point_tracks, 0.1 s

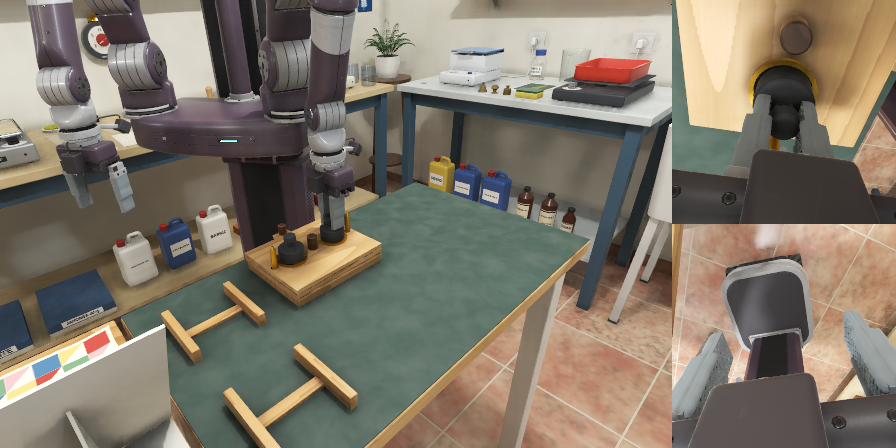R -460 -43 823, 5 88 48, -96 -9 27, 94. L -8 -8 866, 5 88 48, -66 -33 68, 23. Base. Camera 490, -5 -88 -48
0: (83.7, 143.3, 0.766)
1: (127.8, 203.8, 0.808)
2: (81.9, 199.4, 0.839)
10: (327.7, 165.1, 0.809)
11: (324.7, 215.8, 0.881)
12: (338.1, 222.4, 0.851)
base: (0.000, 0.000, 0.000)

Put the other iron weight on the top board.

0: (83.6, 143.3, 0.766)
1: (127.7, 203.7, 0.808)
2: (81.8, 199.3, 0.839)
10: (327.7, 165.9, 0.810)
11: (322.5, 215.3, 0.887)
12: (340.5, 224.3, 0.848)
